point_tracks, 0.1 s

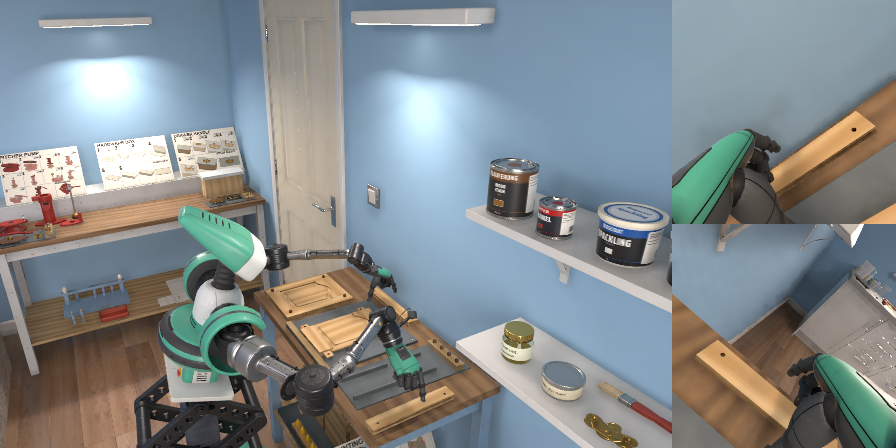R 213 475 1514, 3 91 40, 57 32 -76, 72, tips 15 -12 123, 15 106 123, 6 44 74, -10 40 66, -21 39 59. L 180 272 2009, 4 92 38, -89 21 -41, 72, tips 15 12 123, 15 -106 124, 6 -44 74, -10 -40 66, -22 -39 59. Base. Camera 1089, -2 -93 -38
0: (409.1, 352.2, 1.466)
1: (397.6, 377.2, 1.549)
2: (418.9, 394.6, 1.480)
3: (0.015, -0.012, 0.123)
4: (0.015, 0.106, 0.123)
5: (0.006, 0.044, 0.074)
6: (-0.010, 0.040, 0.066)
7: (-0.021, 0.039, 0.059)
10: (381.4, 265.7, 1.963)
11: (371.4, 296.5, 1.990)
12: (391.6, 290.2, 2.028)
13: (0.015, 0.012, 0.123)
14: (0.015, -0.106, 0.124)
15: (0.006, -0.044, 0.074)
16: (-0.010, -0.040, 0.066)
17: (-0.022, -0.039, 0.059)
base: (0.000, 0.000, 0.000)

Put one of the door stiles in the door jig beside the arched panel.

0: (410.7, 355.5, 1.456)
1: (399.6, 380.9, 1.538)
2: (419.8, 398.8, 1.466)
4: (0.016, 0.106, 0.124)
14: (0.016, -0.105, 0.124)
16: (-0.010, -0.041, 0.066)
17: (-0.021, -0.039, 0.059)
